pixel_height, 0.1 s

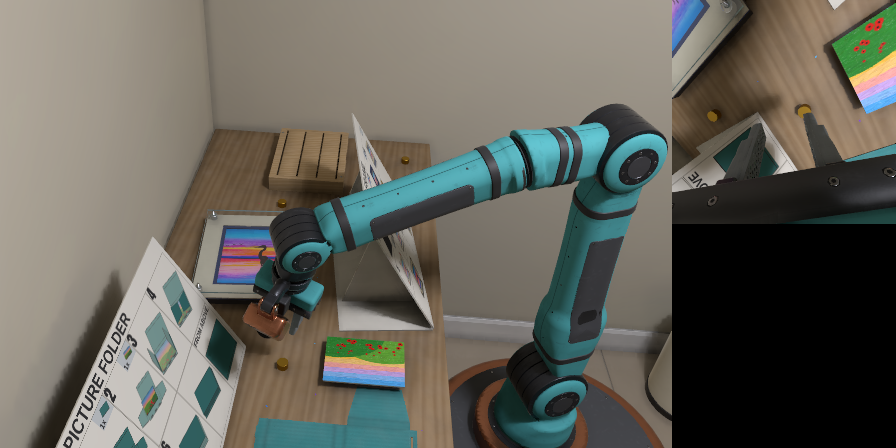R -63 896 861, -15 98 15, 90 20 -39, 44. Base. Camera 1001, 3 61 79, 100 -4 0

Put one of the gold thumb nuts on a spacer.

R282339073485490483496 B500500500
